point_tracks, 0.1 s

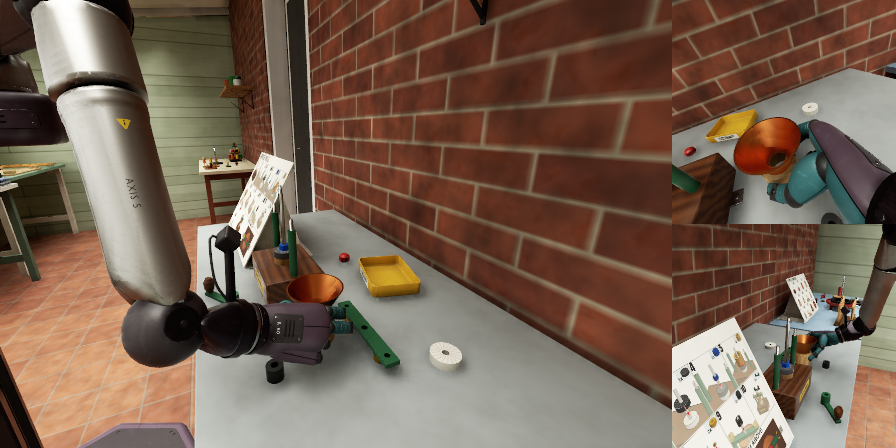R -33 155 487, 11 32 94, 99 2 -12, 53, tips 15 13 124, 24 81 125, 6 80 125, -10 42 56, -22 42 51. Base. Camera 348, -2 -95 -31
0: (298.4, 316.9, 0.373)
1: (292.8, 317.4, 0.491)
2: (337.0, 319.9, 0.482)
3: (0.015, 0.013, 0.124)
4: (0.024, 0.081, 0.125)
5: (0.006, 0.080, 0.125)
6: (-0.010, 0.042, 0.056)
7: (-0.022, 0.042, 0.051)
base: (0.000, 0.000, 0.000)

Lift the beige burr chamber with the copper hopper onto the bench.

0: (300.2, 329.1, 0.378)
1: (298.5, 327.4, 0.494)
2: (333.5, 329.4, 0.488)
3: (0.015, 0.020, 0.124)
4: (0.024, 0.078, 0.125)
5: (0.006, 0.077, 0.125)
7: (-0.021, 0.041, 0.052)
